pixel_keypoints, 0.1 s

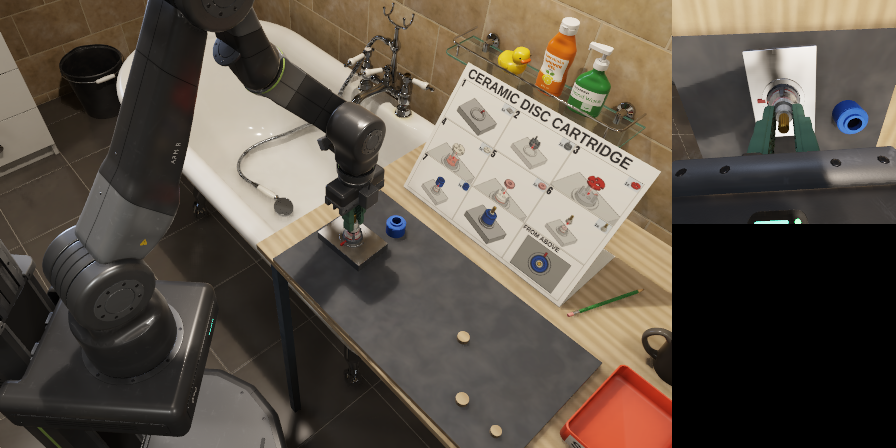R 35 -6 1098, -1 66 75, 72 -52 46, 17. Base. Camera 903, 0 -66 -75

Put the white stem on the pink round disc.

R518429501511501502522489500 B500500500
